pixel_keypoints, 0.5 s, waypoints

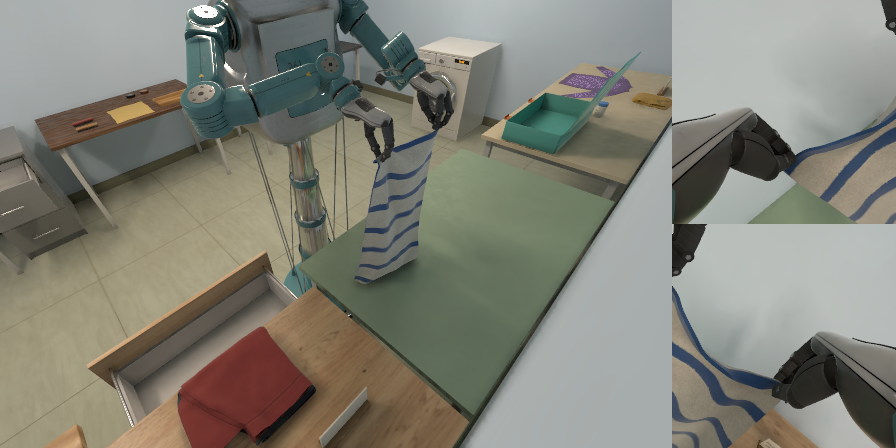R 111 -168 765, 25 83 50, 66 23 -71, 1, tips 12 39 124, 19 53 124, 3 56 125. L 269 -268 861, 25 83 50, -64 -24 73, 0, tips 12 -48 121, 20 -46 123, 3 -53 124. Base. Camera 1745, -7 -74 -67

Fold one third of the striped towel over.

R535317499543393495547394502t507527488i501484493m502491495 L593280499595350499601350499t507483491i500512493m502508496
